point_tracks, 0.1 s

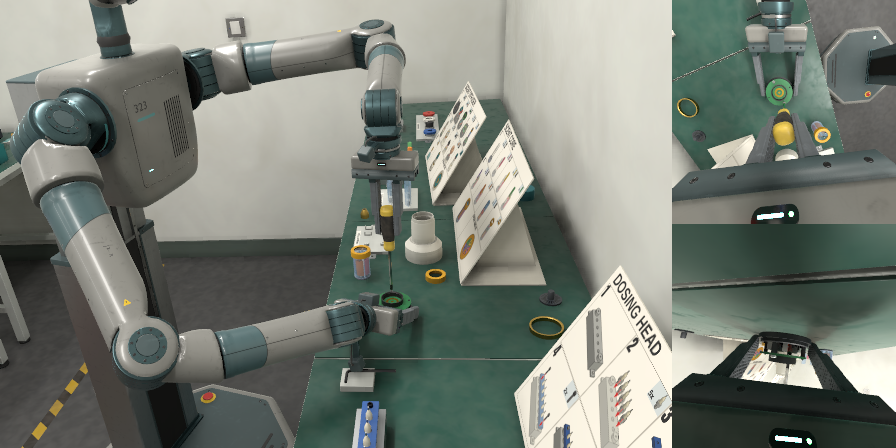R 123 184 1347, 44 1 90, -89 -12 44, 91. L 111 8 1304, 9 90 43, -94 -7 32, 29. Base. Camera 780, -9 -90 -44
0: (369.9, 314.0, 1.239)
1: (415.5, 312.0, 1.322)
2: (368.0, 302.7, 1.371)
10: (384.5, 173.7, 1.252)
11: (376.3, 225.9, 1.312)
12: (398.6, 227.5, 1.296)
base: (0.000, 0.000, 0.000)

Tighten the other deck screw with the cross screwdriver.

0: (370.2, 314.1, 1.240)
1: (413.5, 311.8, 1.325)
2: (370.2, 303.3, 1.370)
10: (383.5, 173.7, 1.252)
11: (382.1, 227.7, 1.302)
12: (390.8, 225.6, 1.307)
